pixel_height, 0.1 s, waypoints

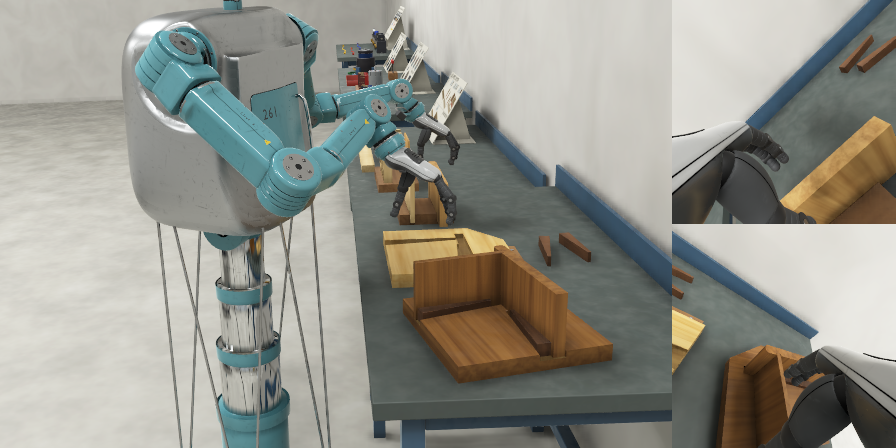R 155 470 1539, 0 100 0, 91 0 -41, 96, tips 15 -12 123, 21 106 124, 4 106 125. L 262 518 2202, 0 100 0, -100 0 -1, 67, tips 15 -6 125, 21 -88 126, 4 -88 125. Base. Camera 679, -1 30 95, 100 4 0

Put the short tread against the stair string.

R421213209 L436167141499501499483t500489500i500511500m500512500
